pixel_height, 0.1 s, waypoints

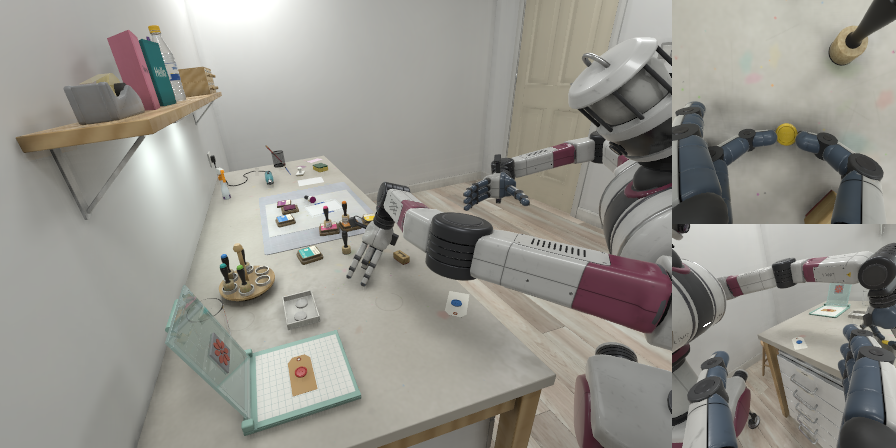R 411 380 839, -49 7 -87, -87 7 50, 126, tips 0 -75 145, 23 74 147, 0 74 147, -23 74 147. L 37 533 811, -35 93 10, 43 6 90, 18, tips 0 21 129, 23 -90 139, 0 -15 131, -23 -95 136. Camera 541, -5 43 90, 99 11 0

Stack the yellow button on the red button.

R494200161501500500500 L366256033500499500485t500498499i500497498m500503499r500498498
